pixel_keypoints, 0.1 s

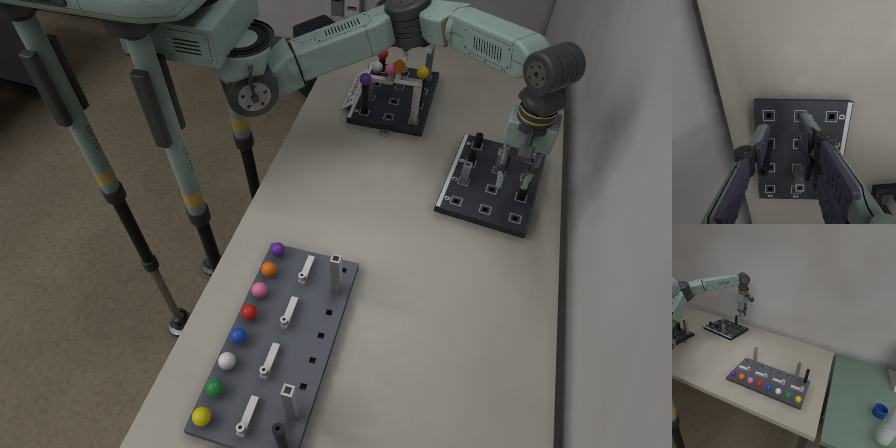R 348 -92 993, 2 62 78, -92 -29 26, 32. Base. Camera 876, -1 -63 -78

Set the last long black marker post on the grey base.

R678381470676457472648446472 B500500500
